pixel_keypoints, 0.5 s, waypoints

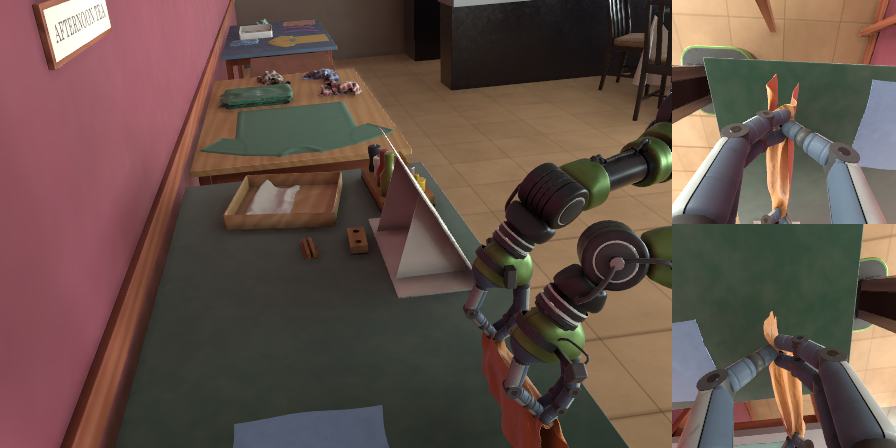R 263 168 1006, 8 90 42, 99 -10 2, 0, tips 0 -16 143, 12 -2 143, -12 -5 144. L 274 245 840, 8 90 43, -99 10 -2, 0, tips 0 6 143, 12 -2 146, -12 -5 143. Base. Camera 743, -7 -90 -42

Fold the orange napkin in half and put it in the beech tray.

R664538490656639491668637491t500511495i500494496m500490494 L710639488697753489712750489t500488494i500516492m500504498 B500500500
